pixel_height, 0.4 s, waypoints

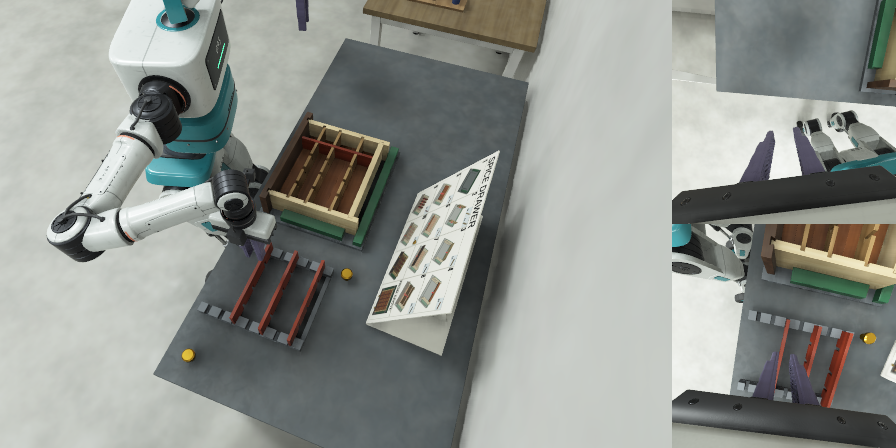R -190 899 448, 1 100 0, 96 -1 -29, 20. L -100 825 1217, 0 100 0, -13 0 -99, 34. Base. Camera 1021, 0 86 51, 100 0 0

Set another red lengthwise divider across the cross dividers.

R252265082500507501500 L303021196 B500500500
